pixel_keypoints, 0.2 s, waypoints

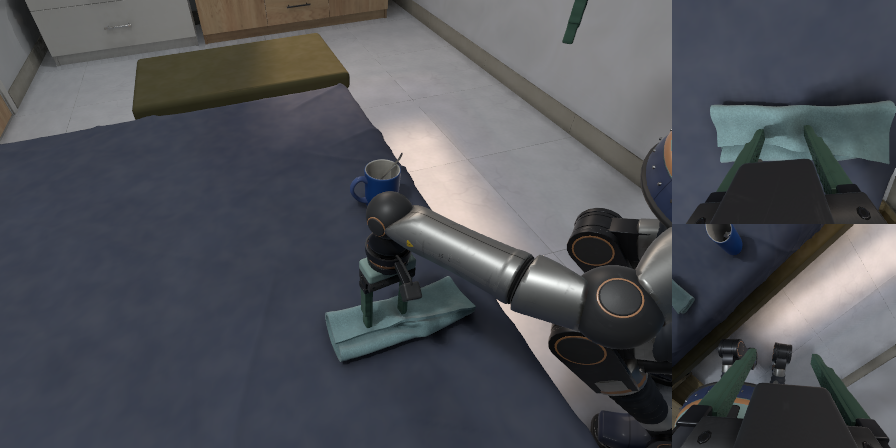R 443 -366 825, 3 73 68, 48 -61 63, 80. L 86 157 775, 5 74 67, 92 -30 27, 57. Camera 657, -4 -73 -68

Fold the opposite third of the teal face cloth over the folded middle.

R758118500 L550563500565622498531642502
